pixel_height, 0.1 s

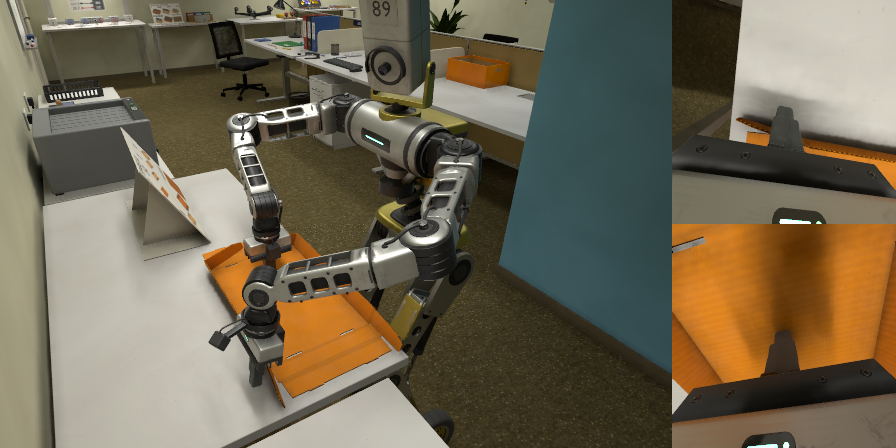R -175 713 969, 0 100 0, 85 0 52, 0. L -156 690 607, -14 99 -8, -52 0 86, 0. Base. Camera 727, 0 50 87, 100 0 0

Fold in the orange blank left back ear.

R270277006500500500501 L278378024506499491500 B500500500
